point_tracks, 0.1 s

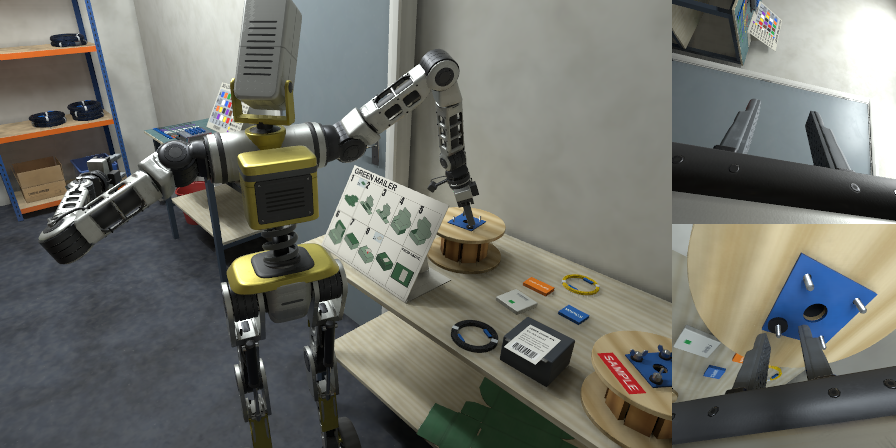R 419 -17 1476, 36 85 39, 12 -46 88, 32. L -673 -180 1465, 7 -45 89, -2 -89 -45, 50. Base. Camera 1620, -2 -89 -46
0: (459.4, 183.8, 1.429)
1: (470.4, 221.4, 1.453)
2: (468.3, 214.0, 1.498)
10: (97.9, 179.3, 1.359)
11: (115.2, 154.1, 1.450)
12: (120.4, 175.5, 1.481)
base: (0.000, 0.000, 0.000)

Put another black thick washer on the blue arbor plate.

0: (458.1, 177.0, 1.442)
1: (469.1, 214.4, 1.466)
2: (467.0, 207.3, 1.511)
10: (97.9, 179.4, 1.359)
11: (115.2, 154.2, 1.450)
12: (120.4, 175.5, 1.481)
